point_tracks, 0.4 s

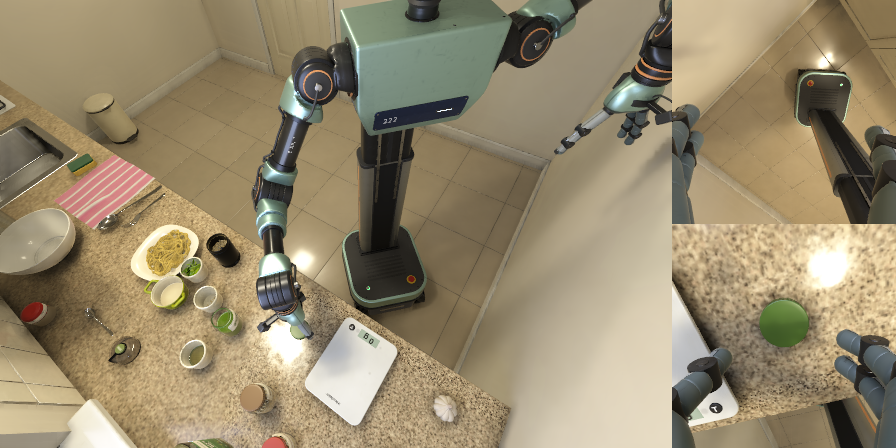R -104 264 826, 8 54 84, -66 -60 45, 83, tips 0 -51 146, 12 49 147, -12 49 147. L 559 -177 654, 8 54 84, -98 19 -4, 126, tips 0 75 145, 12 -74 147, -12 -74 147. Camera 1815, -8 -54 -84
0: (287.5, 306.2, 0.725)
1: (308.5, 334.6, 0.802)
2: (285.7, 306.2, 0.849)
3: (0.000, -0.051, 0.146)
4: (0.012, 0.049, 0.147)
5: (-0.012, 0.049, 0.147)
10: (636.7, 90.4, 0.553)
11: (562.0, 147.0, 0.651)
12: (626.5, 134.4, 0.657)
13: (0.000, 0.075, 0.145)
14: (0.012, -0.074, 0.147)
15: (-0.012, -0.074, 0.147)

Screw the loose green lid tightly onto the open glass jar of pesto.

0: (289.9, 313.5, 0.762)
1: (309.8, 339.9, 0.840)
2: (287.7, 312.4, 0.886)
4: (0.012, 0.050, 0.147)
5: (-0.012, 0.050, 0.147)
10: (636.7, 90.4, 0.553)
11: (562.1, 147.0, 0.651)
12: (626.5, 134.4, 0.657)
